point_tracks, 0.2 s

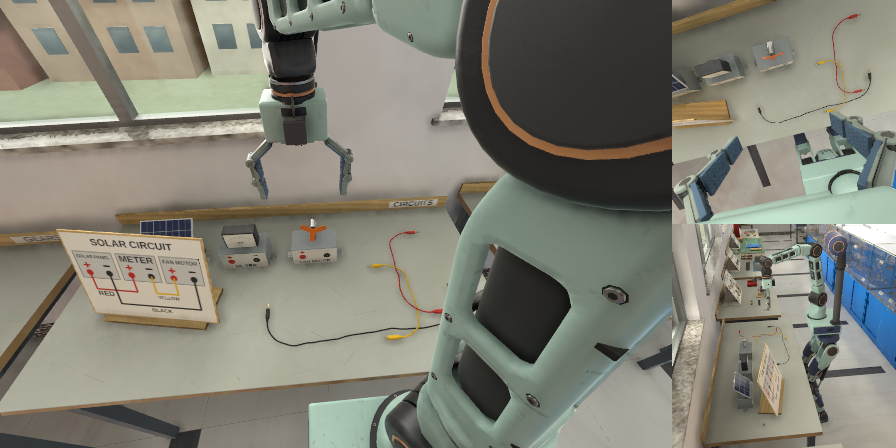R -62 -59 508, 0 71 71, 100 -6 6, 138. Base. Camera 728, 0 -71 -71
0: (296.8, 133.8, 0.423)
1: (262.0, 194.6, 0.503)
2: (343.6, 190.2, 0.513)
base: (0.000, 0.000, 0.000)

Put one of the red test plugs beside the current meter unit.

0: (305.6, 137.7, 0.437)
1: (279.6, 196.4, 0.516)
2: (338.8, 191.8, 0.528)
